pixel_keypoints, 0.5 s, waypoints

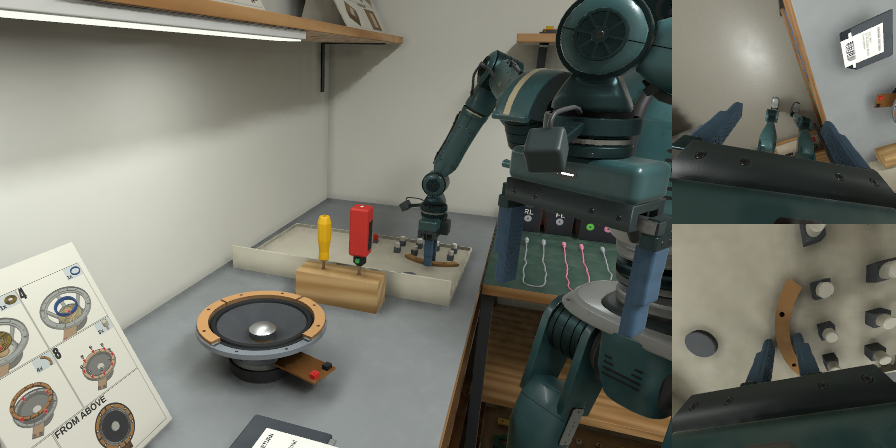R 250 93 1389, -2 95 30, 42 -27 87, 28. L 197 59 451, -2 95 30, -55 -26 79, 110. Base. Camera 524, 2 -95 -30

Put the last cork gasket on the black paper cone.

R595487500590554503594547498 B500500500
